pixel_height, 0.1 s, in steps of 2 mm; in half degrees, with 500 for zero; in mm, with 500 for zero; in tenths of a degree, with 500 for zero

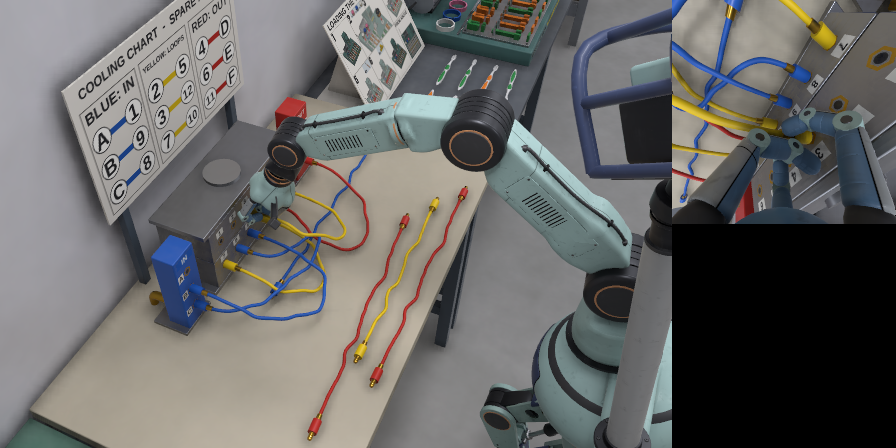R -170 1041 1019, -33 93 15, -85 -36 39, 16, tips 0 28 101, 10 1 126, -9 0 126. Base. Camera 2014, -1 72 69, 100 1 0

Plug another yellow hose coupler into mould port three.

R255216486500500500496t500500500i483500489m517502489 B500500500
